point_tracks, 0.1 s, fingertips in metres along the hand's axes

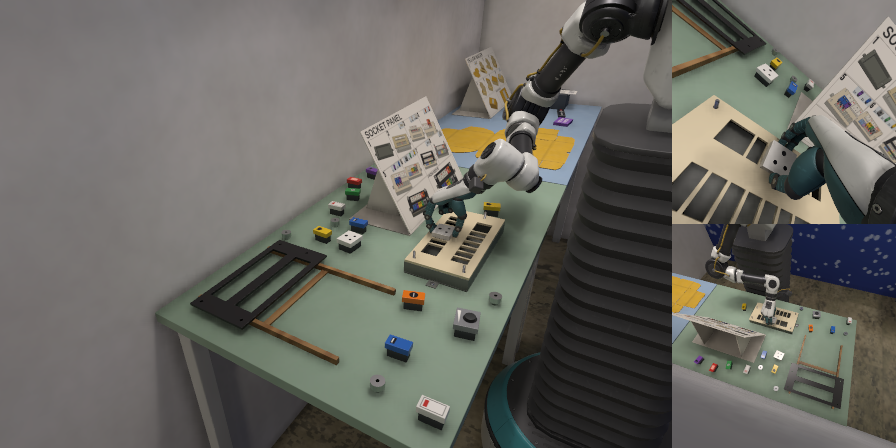R 267 14 1081, 3 88 47, -84 -23 49, 39, tips 15 19 124, 23 73 125, 6 73 125, -10 43 56, -22 42 51. Base. Camera 599, -4 -87 -48
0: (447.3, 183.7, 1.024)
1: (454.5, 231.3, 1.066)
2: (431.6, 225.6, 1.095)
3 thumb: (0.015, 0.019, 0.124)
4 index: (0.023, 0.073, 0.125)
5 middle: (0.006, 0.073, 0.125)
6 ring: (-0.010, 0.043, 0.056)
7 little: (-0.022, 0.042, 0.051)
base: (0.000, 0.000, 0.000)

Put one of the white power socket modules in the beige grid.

0: (447.2, 185.5, 1.025)
1: (451.5, 232.2, 1.071)
2: (434.2, 227.9, 1.093)
3 thumb: (0.017, 0.049, 0.115)
4 index: (0.022, 0.056, 0.121)
5 middle: (0.005, 0.058, 0.120)
7 little: (-0.021, 0.042, 0.051)
